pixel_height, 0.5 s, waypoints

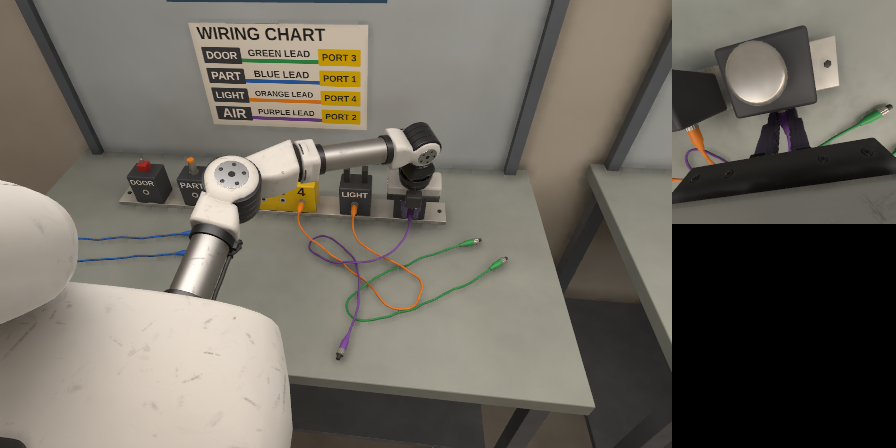R 147 705 760, 2 98 21, 99 0 -12, 14. Base. Camera 762, -2 70 72, 100 3 0

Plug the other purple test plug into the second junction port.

R409210067500501500516 B500500500
